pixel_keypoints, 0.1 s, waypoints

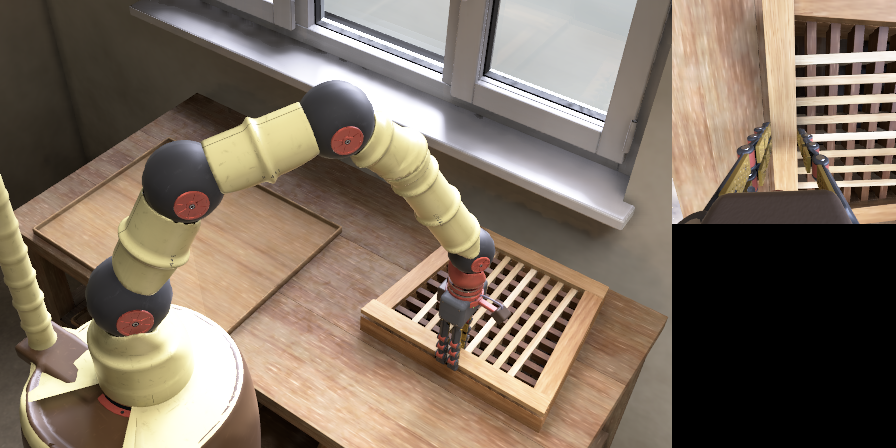R 233 247 1661, -1 73 68, 61 -54 58, 39. Base. Camera 1388, 0 -73 -68

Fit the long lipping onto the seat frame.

R622627502610700503624676500 B500501500
